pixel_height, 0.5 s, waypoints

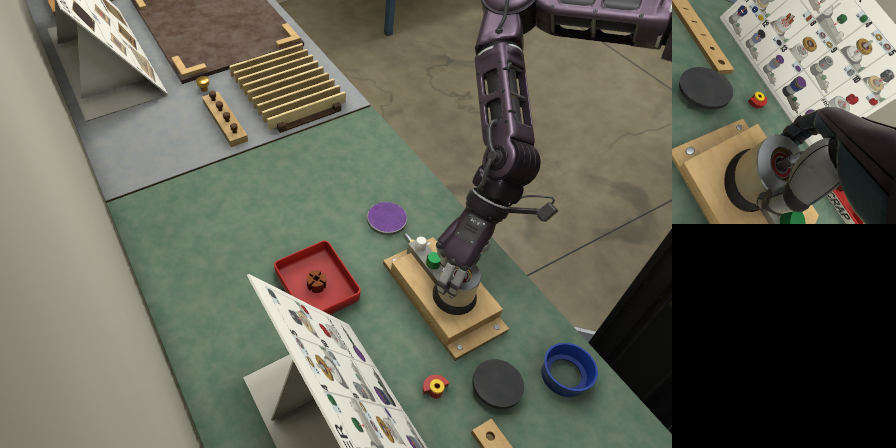R 201 764 509, 1 100 1, -66 1 -75, 55, tips 11 6 105, 20 73 105, 5 73 105, -8 36 47, -18 35 43. Base. Camera 861, 0 78 63, 100 0 0

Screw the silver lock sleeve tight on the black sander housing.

R460275098499507500485t506528495i498487499m500486497r500499500l500500500 B500500500
